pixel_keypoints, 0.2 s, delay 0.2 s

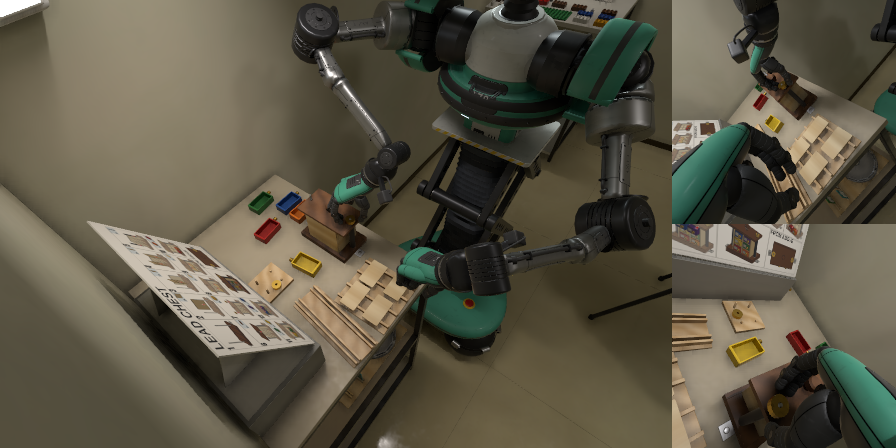R 37 -15 951, 8 63 77, -99 -1 12, 37, tips 15 21 124, 24 73 125, 6 73 126, -10 40 66, -22 39 59. L 167 124 722, 2 67 74, 58 60 -55, 13, tips 15 -33 124, 24 -61 125, 7 -61 125, -10 -40 66, -21 -39 60. Base. Camera 1672, -9 -62 -78

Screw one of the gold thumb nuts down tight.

R511440501521483511505496489t500499500i500501500m500500500r500499499l500500500 L594536499t500500500i501499500m500500500r500500500l500500500 B500500500
